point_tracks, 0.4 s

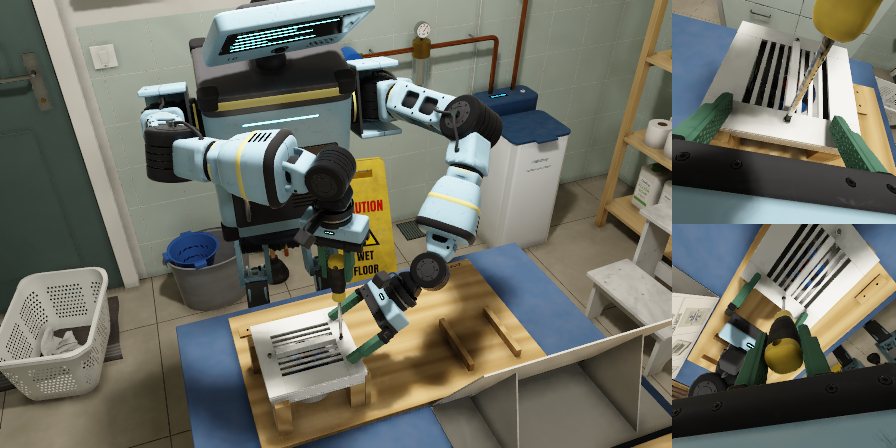R 3 87 1075, 5 81 59, -94 -16 31, 33. L 16 217 1163, -79 60 11, -30 -55 78, 109. Base. Camera 988, -3 -81 -59
0: (333.0, 217.2, 1.004)
1: (350.3, 273.7, 1.067)
2: (323.0, 268.2, 1.083)
10: (392.4, 298.0, 1.150)
11: (333.1, 311.8, 1.214)
12: (354.0, 357.8, 1.113)
base: (0.000, 0.000, 0.000)

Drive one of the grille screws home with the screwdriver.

0: (335.0, 219.3, 1.004)
1: (339.4, 276.3, 1.068)
2: (336.5, 269.3, 1.083)
10: (392.2, 299.8, 1.153)
11: (333.6, 313.7, 1.218)
12: (354.4, 360.0, 1.117)
